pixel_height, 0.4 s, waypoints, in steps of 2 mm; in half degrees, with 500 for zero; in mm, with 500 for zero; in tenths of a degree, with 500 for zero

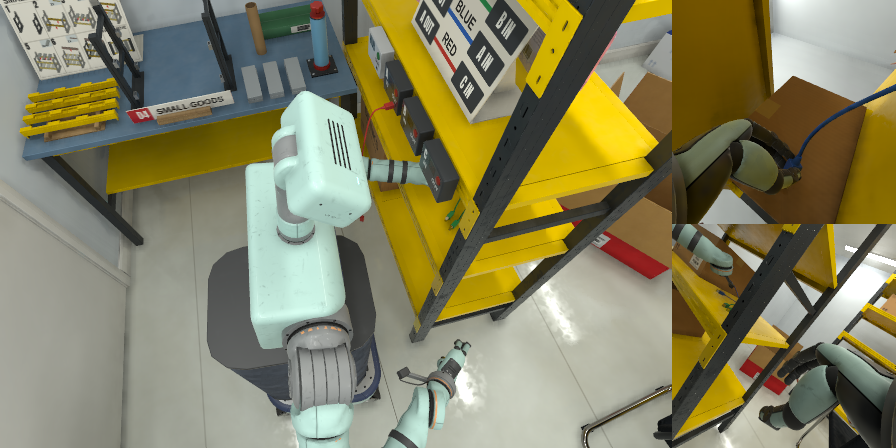R 246 1023 211, 19 89 42, 71 -42 57, 40, tips 13 13 104, 18 65 105, 3 66 106. L 320 989 906, 10 62 78, -39 74 -54, 10, tips 14 -30 104, 18 -52 105, 4 -52 105. Base. Camera 1829, -4 86 50, 100 5 0

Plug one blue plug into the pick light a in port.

R450351403500500500501t500500500i500500500m500499500 L438130436520496504490t501490497i499508497m500503499 B500500500
